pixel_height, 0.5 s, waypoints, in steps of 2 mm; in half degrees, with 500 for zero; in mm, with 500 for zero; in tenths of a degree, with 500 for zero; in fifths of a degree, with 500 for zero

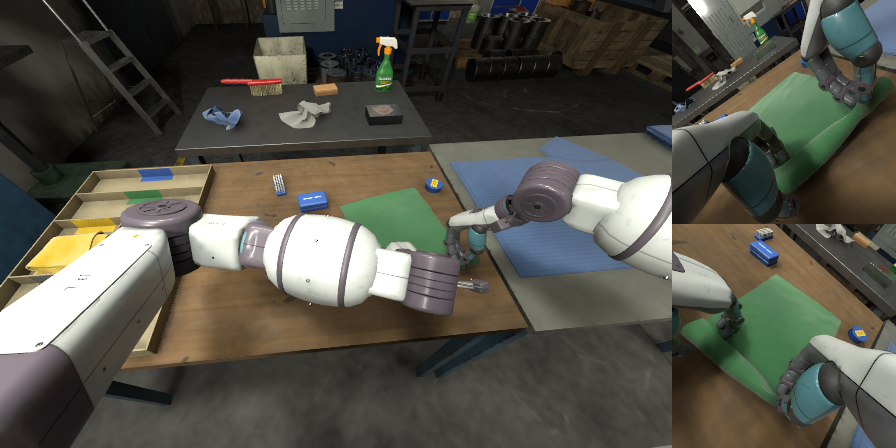R 318 550 339, 9 94 -34, -41 34 85, 0, tips 23 54 151, 30 72 154, 6 68 153. L 153 576 291, 1 100 -2, 9 -2 -100, 53, tips 21 -21 153, 30 -95 154, 6 -95 154. Base. Head -6 50. Camera 1407, 0 77 64, 100 0 0

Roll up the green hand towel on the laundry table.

R461258428t502520491i498482493m500496498 L396281414503500502494t501496500i500503500m500502500 B500500500
